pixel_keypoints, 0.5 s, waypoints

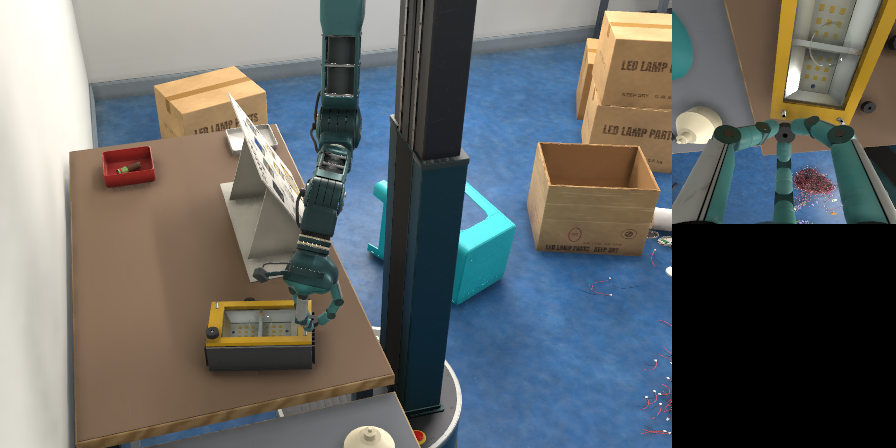R -45 179 1464, 0 81 58, 35 -55 76, 18, tips 0 -16 152, 16 9 151, -16 9 152. Base. Camera 1117, 0 -81 -58

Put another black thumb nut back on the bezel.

R466572500465652504470641496t500519490i478487486m523487485 B500500500
